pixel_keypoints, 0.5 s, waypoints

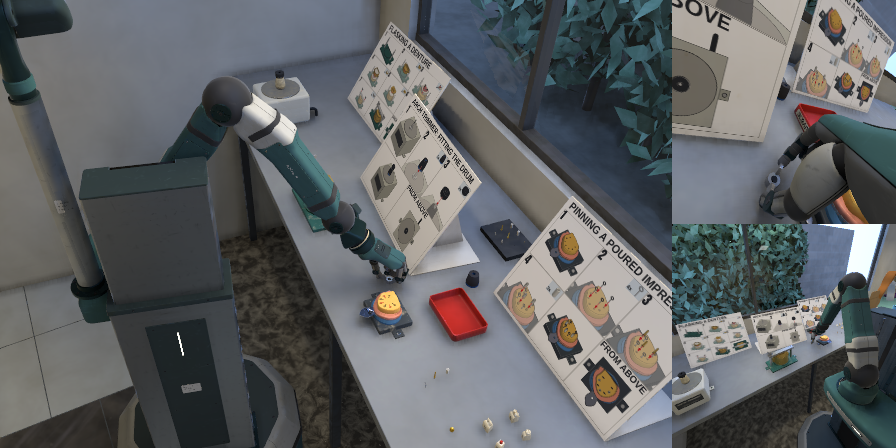R 132 130 1556, 8 63 77, 94 22 -27, 21, tips 15 21 124, 16 71 126, 6 44 66. Base. Camera 1940, 0 -75 -66

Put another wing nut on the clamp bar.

R552528494547570493557574496t500508499i501492498m500501496 B500500500
